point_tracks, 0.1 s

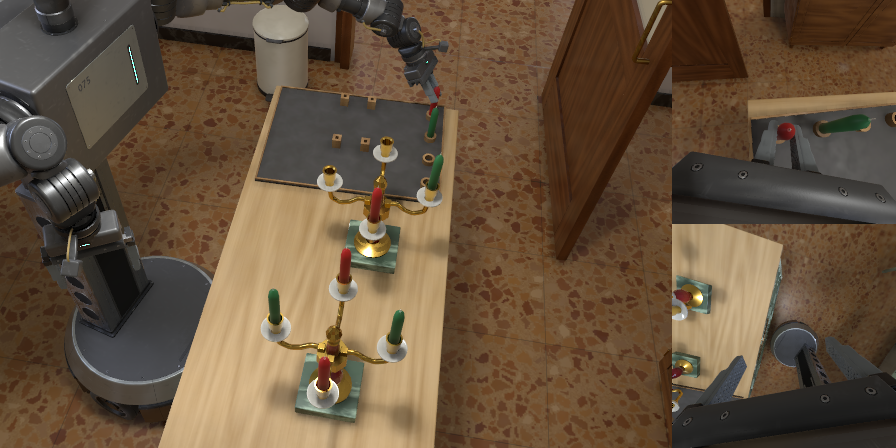R -398 79 1134, -4 61 79, -94 25 -23, 110. L 282 -366 1921, 48 71 51, -44 70 -56, 18. Base. Camera 2200, 4 -61 -79
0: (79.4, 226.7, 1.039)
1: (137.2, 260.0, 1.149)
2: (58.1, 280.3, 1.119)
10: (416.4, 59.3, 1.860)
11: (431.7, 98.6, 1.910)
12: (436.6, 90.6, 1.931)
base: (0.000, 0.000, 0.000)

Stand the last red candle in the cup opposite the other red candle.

0: (79.3, 226.8, 1.039)
1: (137.2, 260.0, 1.149)
2: (58.1, 280.4, 1.119)
10: (417.0, 56.4, 1.850)
11: (433.0, 94.9, 1.904)
12: (436.5, 89.1, 1.919)
